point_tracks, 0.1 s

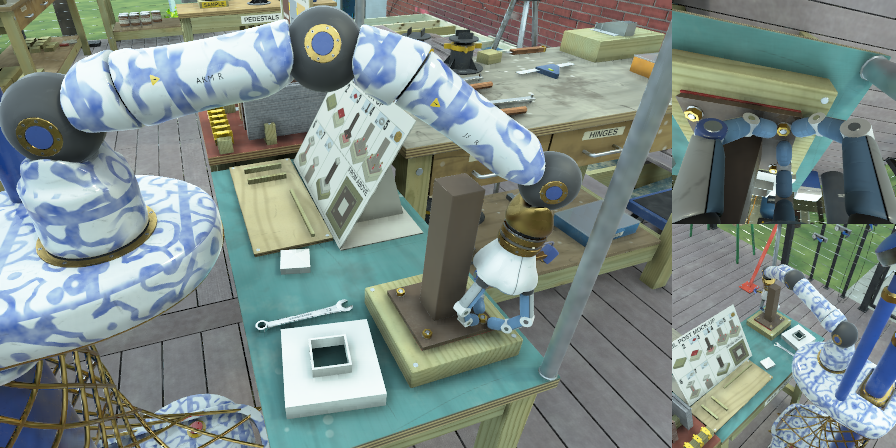R 226 152 713, -18 82 54, -3 55 -84, 19, tips 0 -17 132, 15 9 133, -16 9 133. Base. Camera 1349, -2 -82 -57
0: (508.3, 260.1, 0.648)
1: (476.1, 310.6, 0.730)
2: (482.1, 328.7, 0.697)
3: (0.000, -0.017, 0.132)
4: (0.015, 0.009, 0.133)
5: (-0.016, 0.009, 0.133)
base: (0.000, 0.000, 0.000)

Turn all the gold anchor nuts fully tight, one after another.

0: (510.0, 261.1, 0.647)
1: (476.8, 311.3, 0.728)
2: (482.3, 327.5, 0.700)
3: (0.000, -0.014, 0.133)
4: (0.011, 0.007, 0.133)
5: (-0.013, 0.007, 0.133)
